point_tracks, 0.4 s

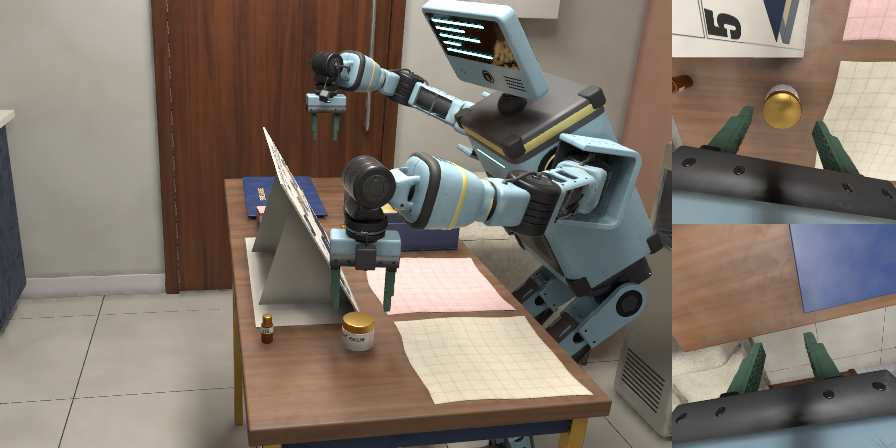R -33 -259 1970, -4 94 35, -98 2 -18, 48. L 42 129 1108, -4 94 35, 100 3 2, 74. Base. Camera 589, 4 -94 -35
0: (325.2, 94.3, 1.928)
1: (335.1, 135.2, 1.976)
2: (312.2, 135.1, 1.964)
10: (364.3, 233.6, 1.066)
11: (388.6, 301.9, 1.109)
12: (332.0, 300.1, 1.107)
base: (0.000, 0.000, 0.000)

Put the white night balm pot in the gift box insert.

10: (362.6, 246.9, 1.075)
11: (386.7, 314.0, 1.118)
12: (330.5, 312.2, 1.116)
